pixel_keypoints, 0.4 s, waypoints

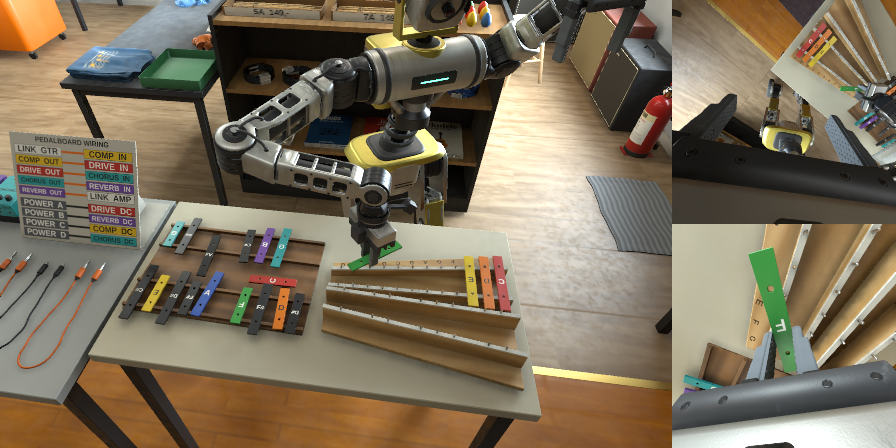R 77 74 1001, 0 71 70, 52 60 -61, 21. L 438 -303 754, 0 71 70, -94 24 -24, 110. Base. Camera 852, 0 -71 -70

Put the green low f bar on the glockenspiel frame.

R575500483564554475573558493 L780132500719247500778231500 B500500500
